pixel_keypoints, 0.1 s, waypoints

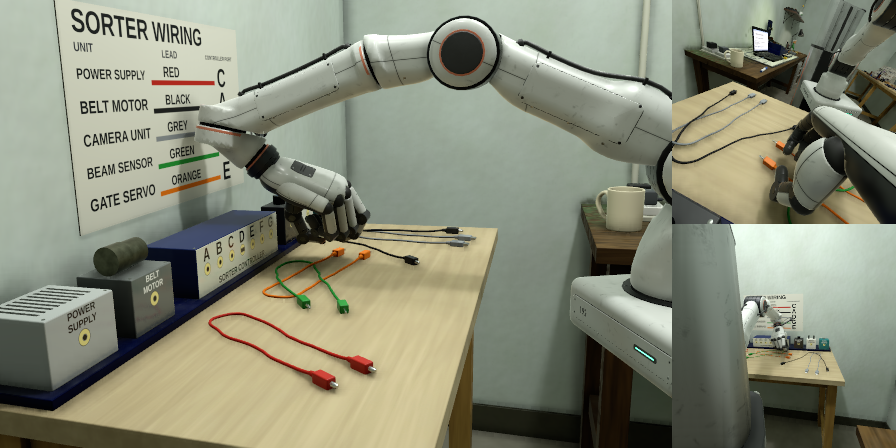R -4 37 1175, 21 85 48, 96 -8 -28, 10, tips 24 44 154, 25 89 156, 9 61 105, -14 57 93, -30 56 85. Base. Camera 303, -3 -98 -20

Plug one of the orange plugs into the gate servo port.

R483450510491532515508530513i500499500m500500500r500500500l500500500 B501500500
